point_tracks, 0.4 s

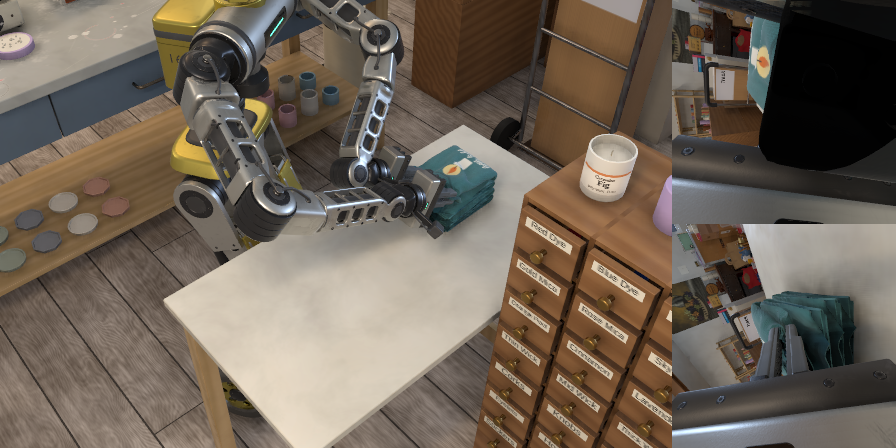R 237 -58 1567, 68 -8 72, -35 84 42, 7. L 178 -106 1620, 73 -3 68, -35 84 41, 7. Base. Camera 1139, -2 -72 -70
0: (412.9, 198.6, 1.481)
1: (450.2, 189.9, 1.562)
2: (444.9, 200.9, 1.573)
10: (378.7, 173.5, 1.539)
11: (414.5, 179.6, 1.626)
12: (419.4, 169.0, 1.615)
base: (0.000, 0.000, 0.000)

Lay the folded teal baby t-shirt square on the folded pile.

0: (411.8, 201.3, 1.484)
1: (449.3, 192.0, 1.565)
2: (444.3, 202.5, 1.576)
10: (377.8, 175.7, 1.542)
11: (414.1, 181.0, 1.628)
12: (418.7, 170.5, 1.617)
